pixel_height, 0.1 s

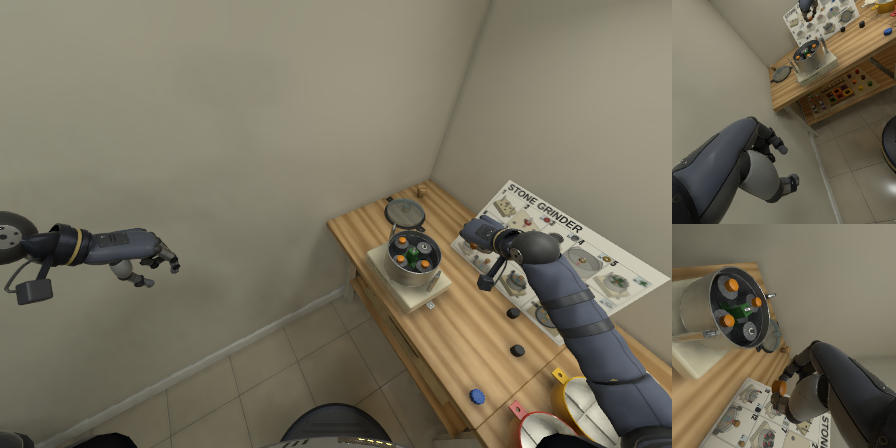R 382 555 414, 44 83 34, -60 -1 80, 7, tips 16 31 124, 15 62 125, 7 45 63, -10 43 56, -22 42 51. L -360 457 262, 1 100 0, -77 1 -64, 19, tips 15 -23 124, 15 -71 125, 6 -43 74, -10 -41 66, -21 -39 60. Base. Head 0 49. Camera 789, 0 75 66, 100 0 0

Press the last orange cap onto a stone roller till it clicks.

R460240224500502501493t500508498i501491497m500500500r500500500l500500500 L160274332500500500499t500500500i500500500m500500500r500500500l500500500 E499500
